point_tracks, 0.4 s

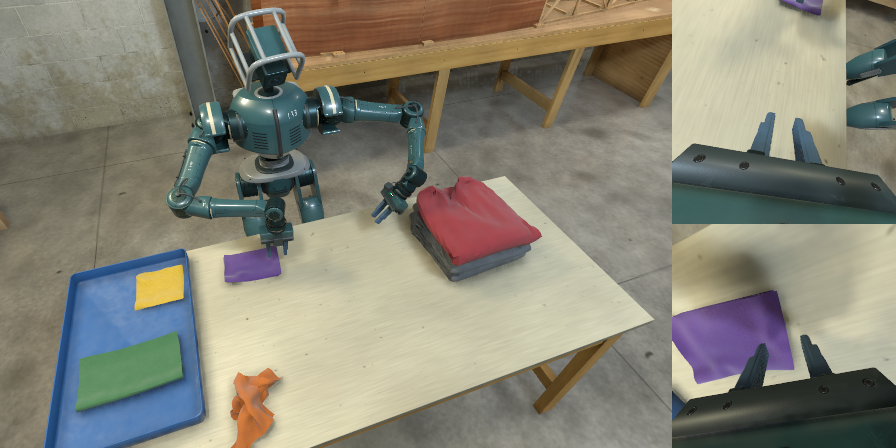R -210 101 1449, -7 72 69, 97 -11 22, 46. L 151 -25 1499, -61 68 40, -30 -67 68, 26. Base. Camera 1938, 0 -71 -70
0: (275.3, 227.2, 1.367)
1: (267.0, 252.3, 1.442)
2: (285.3, 250.0, 1.457)
10: (397.7, 193.3, 1.451)
11: (373.5, 212.4, 1.514)
12: (378.1, 220.5, 1.483)
base: (0.000, 0.000, 0.000)

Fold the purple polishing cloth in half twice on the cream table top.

0: (274.4, 230.9, 1.383)
1: (266.2, 255.8, 1.458)
2: (284.8, 253.3, 1.473)
10: (397.7, 193.3, 1.451)
11: (373.6, 212.4, 1.514)
12: (378.1, 220.5, 1.483)
